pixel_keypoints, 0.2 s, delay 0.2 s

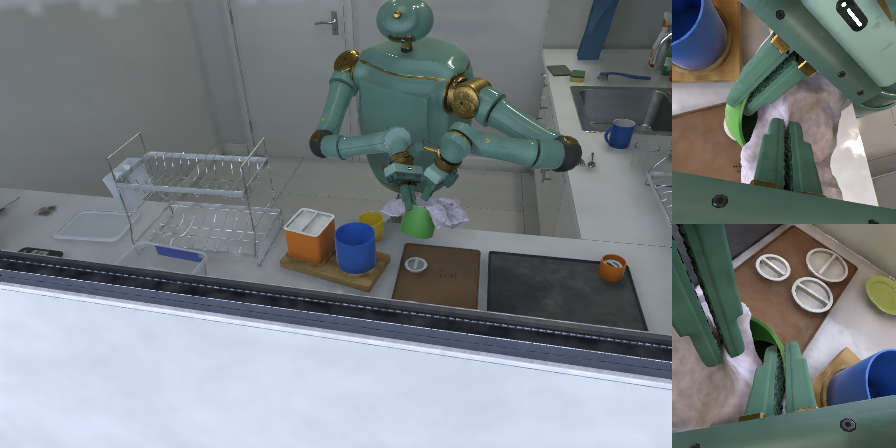R 212 -50 1450, 14 95 -28, -84 -3 -55, 5. L 256 -81 1443, -27 63 73, 66 -43 62, 3. Base. Camera 994, -7 -82 -57

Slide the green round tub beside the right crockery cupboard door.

R563418502571477501568476504 L609406494593449493590452497 B500500500
